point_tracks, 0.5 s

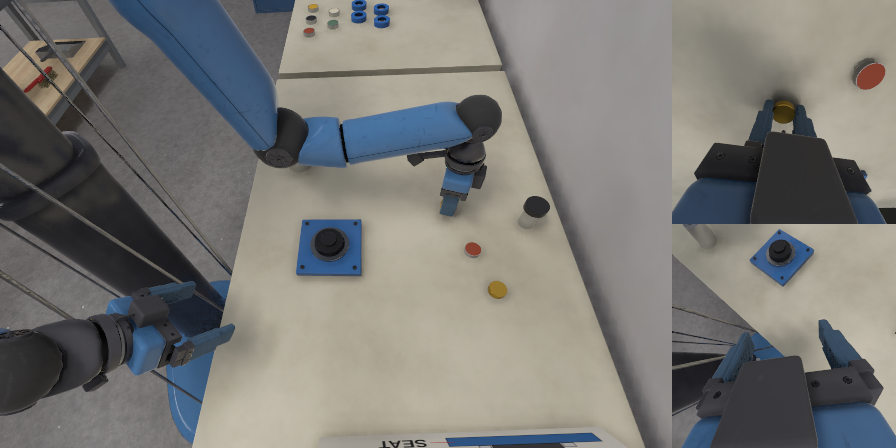R -202 135 538, 53 -5 84, 73 54 -43, 94. L 242 -45 748, 7 56 83, -34 79 -50, 31. Base. Camera 634, -7 -55 -83
0: (121.9, 336.2, 0.437)
1: (183.4, 287.9, 0.562)
2: (225.6, 335.6, 0.514)
10: (460.8, 163.0, 0.649)
11: (446.0, 211.3, 0.735)
12: (450.2, 193.2, 0.761)
base: (0.000, 0.000, 0.000)

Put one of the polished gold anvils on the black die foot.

0: (121.8, 336.3, 0.437)
1: (183.4, 288.0, 0.562)
2: (225.5, 335.7, 0.514)
10: (461.3, 146.8, 0.611)
11: (445.9, 198.6, 0.699)
12: (449.9, 182.1, 0.722)
